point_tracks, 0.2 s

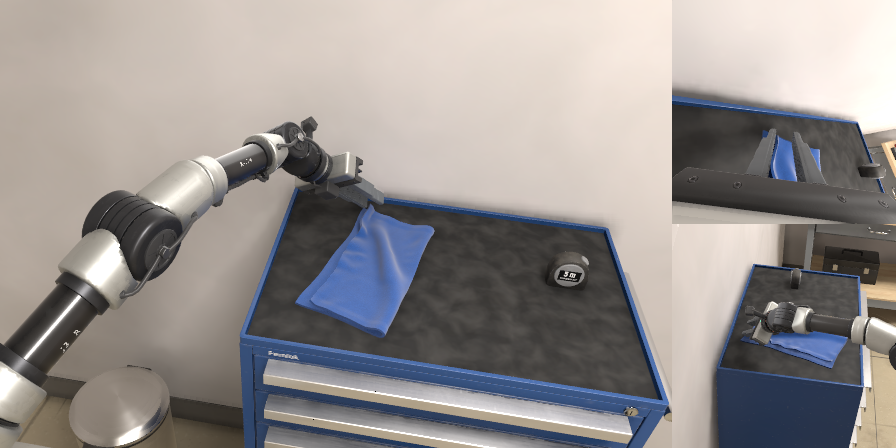R 71 -51 1259, 61 31 73, 79 -15 -60, 30. Camera 1721, 6 -80 -60
0: (333.9, 177.0, 1.172)
1: (359.6, 200.3, 1.274)
2: (379.4, 196.0, 1.244)

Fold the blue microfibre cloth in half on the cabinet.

0: (326.9, 159.6, 1.150)
1: (352.3, 185.8, 1.252)
2: (372.7, 180.8, 1.224)
